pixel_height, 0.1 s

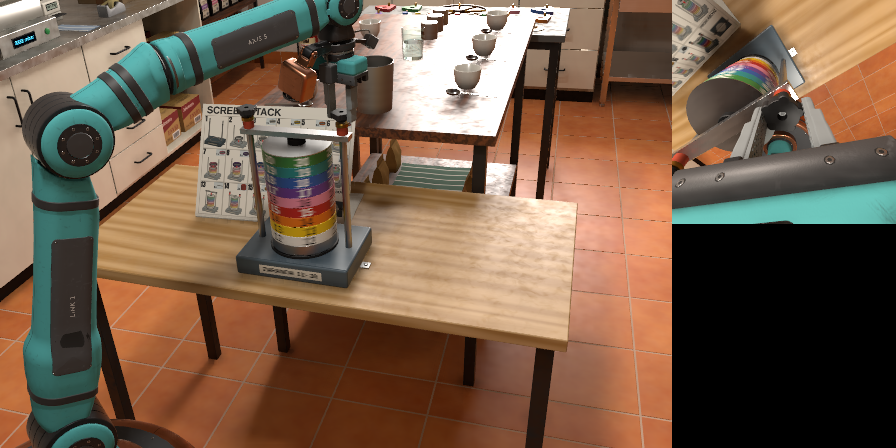R -18 505 1346, 0 100 0, 78 0 -62, 41. Base. Camera 876, -3 49 87, 100 6 0

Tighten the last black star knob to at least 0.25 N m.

R340113371500499500490 B500500500
